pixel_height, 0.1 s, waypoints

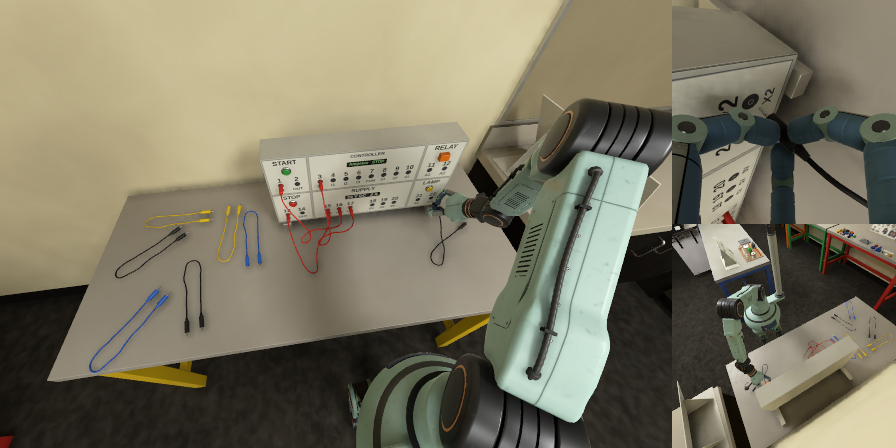R 355 700 578, -30 72 63, -10 63 -77, 9, tips 0 -12 132, 11 5 132, -12 6 133. Base. Head -9 54. Camera 762, 0 81 58, 100 0 0

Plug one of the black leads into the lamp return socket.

R433203062500500500491t500500500i491499494m507498496 B500501500 E501500
